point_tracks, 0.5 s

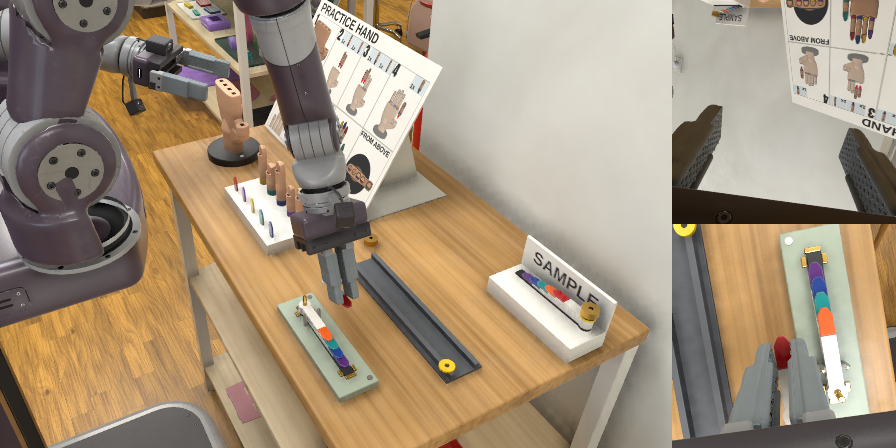R 10 94 886, 18 95 27, -88 28 -39, 13. L -211 -247 1080, 96 28 -6, 21 -55 81, 94. Base. Camera 668, 0 -81 -59
0: (326.4, 208.3, 0.853)
1: (352.2, 286.3, 0.892)
2: (331.4, 293.9, 0.879)
10: (144.8, 60.0, 1.088)
11: (222.8, 66.7, 1.126)
12: (198.0, 91.2, 1.034)
base: (0.000, 0.000, 0.000)

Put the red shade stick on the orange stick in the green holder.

0: (303.7, 218.2, 0.839)
1: (328.3, 298.1, 0.876)
2: (311.5, 304.1, 0.866)
10: (144.8, 60.1, 1.088)
11: (222.8, 66.7, 1.126)
12: (198.0, 91.3, 1.034)
